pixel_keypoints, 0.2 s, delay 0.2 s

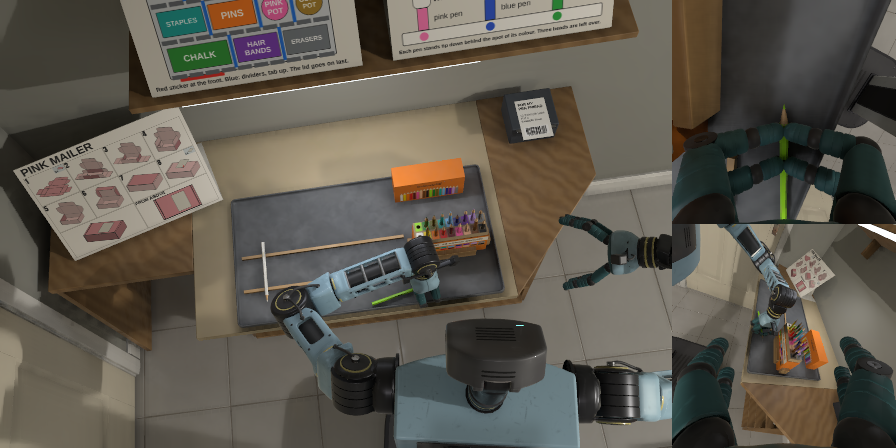R 471 56 1459, -82 2 57, -10 -99 -11, 112, tips 19 -66 131, 19 66 131, -19 66 131, -19 -66 131. L 213 157 1789, 11 40 91, 31 86 -41, 0, tips 19 7 108, 19 -8 108, -19 -8 108, -19 8 107. Base. Camera 1729, -10 -38 -92

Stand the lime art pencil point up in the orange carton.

R794541500733588500729492500i500500500m500500500r500500499 L585566491t500497498i500504497m500504497r500496497 B500500500
